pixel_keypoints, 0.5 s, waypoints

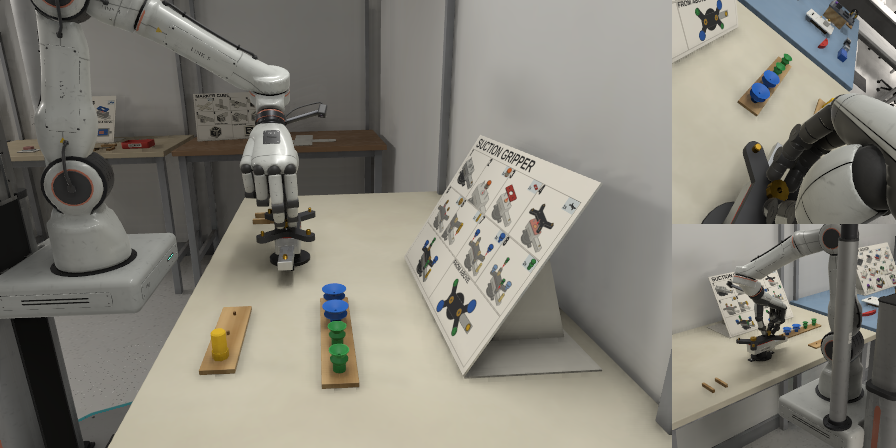R -103 -13 984, 4 95 32, 8 31 -95, 17, tips 21 48 176, 33 86 177, 9 86 177, -14 57 88, -30 57 79. Base. Camera 1253, -2 -95 -31

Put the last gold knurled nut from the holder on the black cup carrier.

R447404500455489487445491512t502514496i499494498m500495498r500502492l500502494 B500500500
